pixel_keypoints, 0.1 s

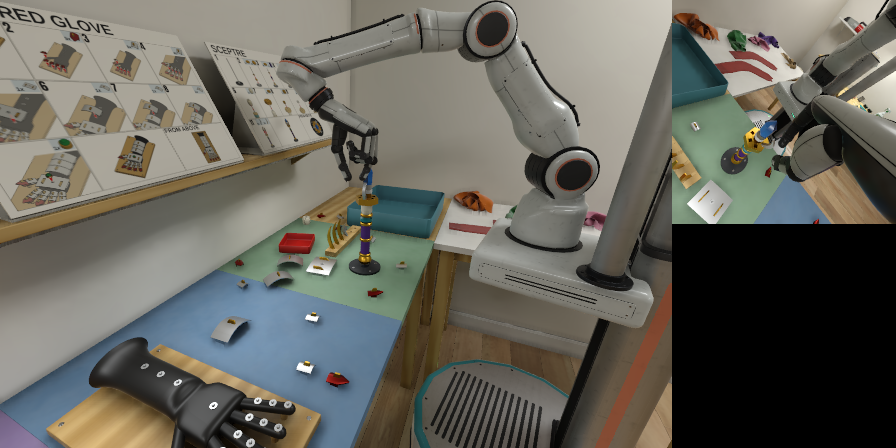R 52 -134 849, 3 93 37, 100 -1 -5, 7, tips 21 47 176, 22 86 178, 9 63 104, -14 56 92, -30 55 83. Base. Camera 1281, 0 -93 -37

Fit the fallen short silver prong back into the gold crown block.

R512352507509420504516420510t500500500i500500500m500499501r500501502l500501502 B500500500
